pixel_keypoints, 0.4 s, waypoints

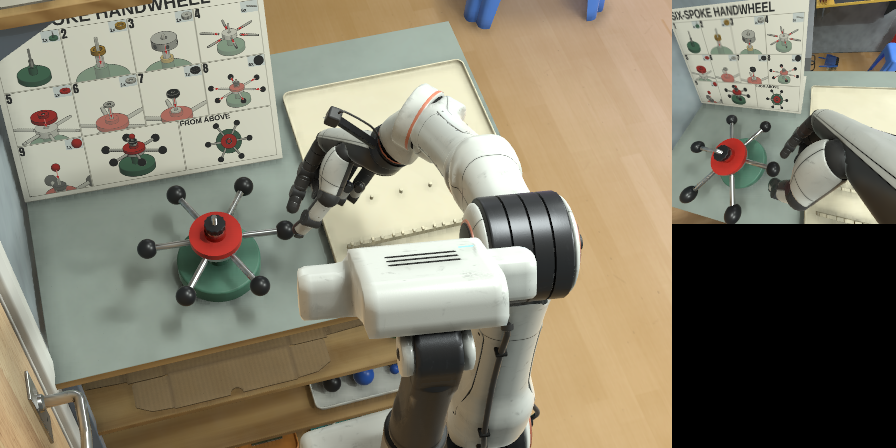R -54 -15 1588, -52 76 39, -18 -54 82, 23, tips 21 35 176, 22 98 178, 8 61 106, -14 57 93, -30 55 85. Base. Camera 2333, 3 -54 -84

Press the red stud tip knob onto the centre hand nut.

R562347498528446517524424509t500508499i500490498m500500497r500500499l500501499 B500500500
